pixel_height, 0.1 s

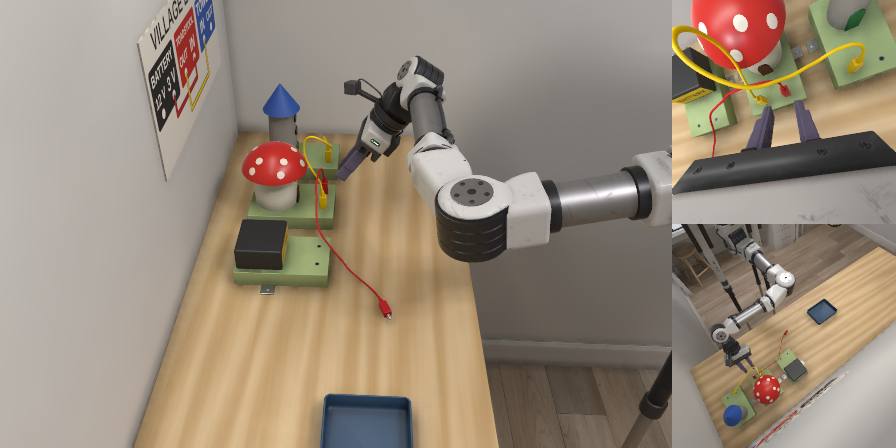R 17 669 996, -56 83 3, 17 8 98, 30. Base. Camera 763, 0 63 78, 100 0 0

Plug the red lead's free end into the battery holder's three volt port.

R352165109490509486516 B500500500
